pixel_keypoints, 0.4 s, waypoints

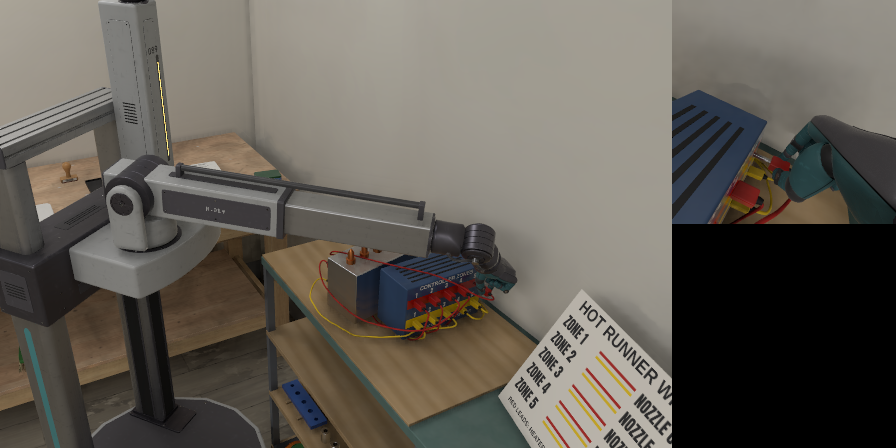R 363 159 1622, -17 73 66, 89 -18 43, 0, tips 14 39 121, 16 63 122, 7 32 70, -8 29 64, -17 31 57. Base. Camera 1884, 1 -88 -48

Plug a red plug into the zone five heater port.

R662542502641596501651592503t508536478i509458478m500500500r500500499l500500501 B500500500
